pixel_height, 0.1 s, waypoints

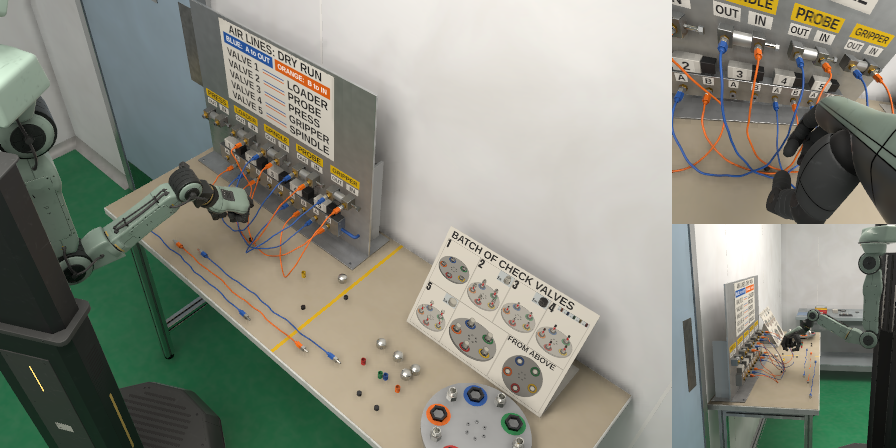R -304 1326 1388, -14 96 26, 94 5 33, 11, tips 22 35 129, 24 78 131, 8 53 89, -13 48 80. Base. Camera 1464, 0 70 71, 100 0 0

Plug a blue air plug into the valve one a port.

R222225109502475501499t500500500i500500500m500500499r500500500 B500500500
